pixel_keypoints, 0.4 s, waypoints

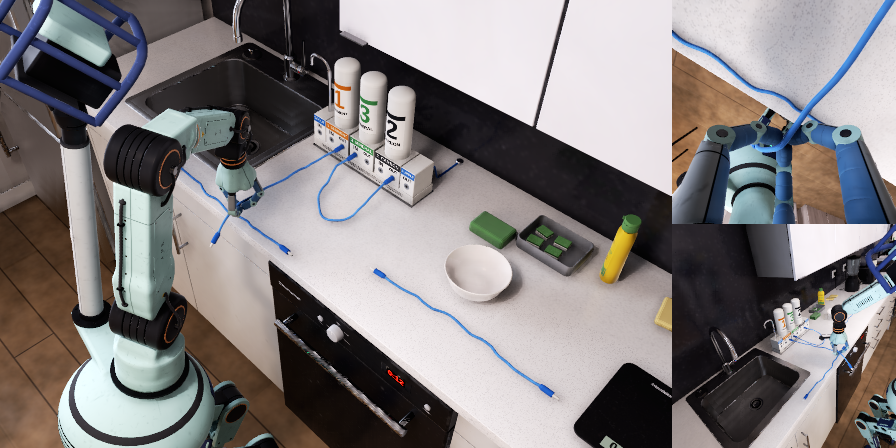R -231 -36 1601, 0 71 71, 76 46 -46, 5, tips 0 -10 133, 9 5 133, -9 5 133. Base. Camera 2080, 0 -71 -71

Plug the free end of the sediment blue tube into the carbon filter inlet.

R387432482390487482395492484t500500500i500499500m499500500 B500500500
